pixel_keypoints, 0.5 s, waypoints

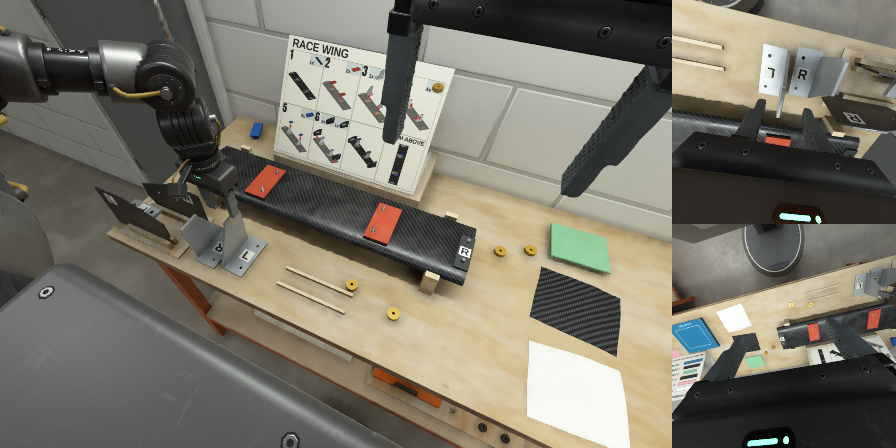R 97 -52 215, 0 62 79, -90 -35 27, 110. L -246 -39 690, 0 61 79, -89 -36 28, 50. Base. Head 26 52. Camera 679, 0 -62 -79

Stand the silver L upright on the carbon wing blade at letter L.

R755083501 L380447582388496565403505577 B500500500 E500500
